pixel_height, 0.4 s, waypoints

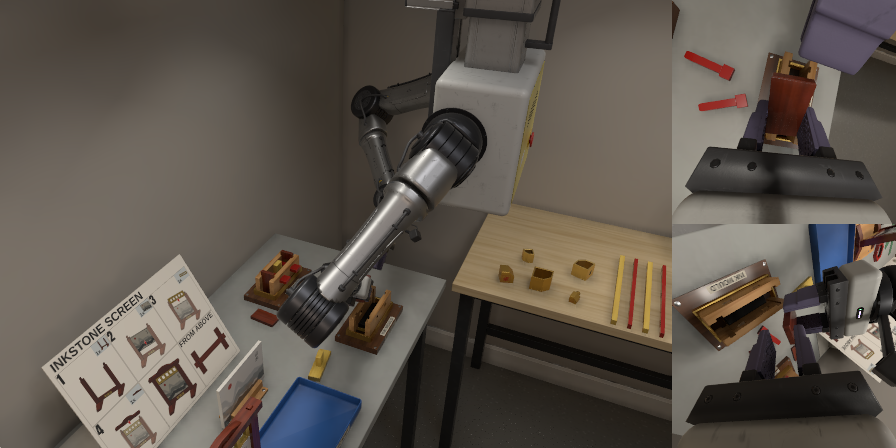R 98 925 1275, -29 75 -60, -42 -66 -62, 26. L 60 975 1220, 29 75 60, 93 -6 -37, 38. Base. Camera 1114, 0 53 85, 100 0 0

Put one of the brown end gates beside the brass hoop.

R372261193498491511500 L362288144509507503490 B500500500
